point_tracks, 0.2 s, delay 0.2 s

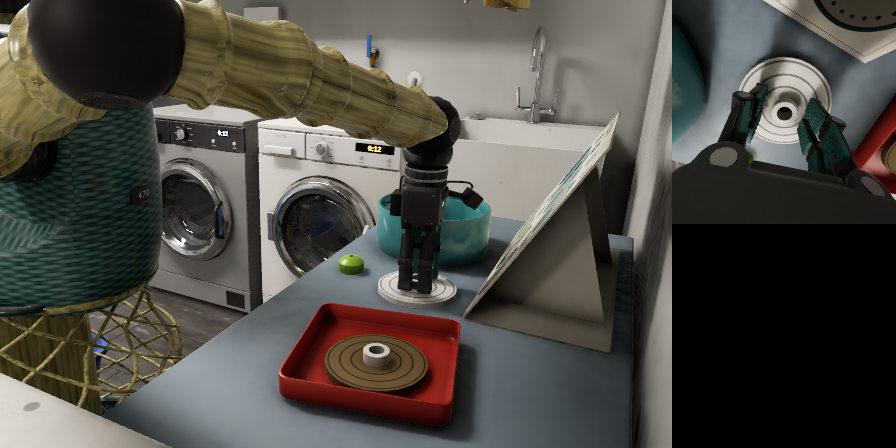R 131 77 876, -2 95 31, -32 29 -90, 52. Camera 379, 2 -95 -32
0: (423.3, 198.9, 0.838)
1: (421.9, 263.9, 0.908)
2: (413.5, 280.8, 0.844)

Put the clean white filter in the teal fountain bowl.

0: (422.4, 199.2, 0.838)
1: (419.9, 267.6, 0.894)
2: (415.2, 277.0, 0.858)
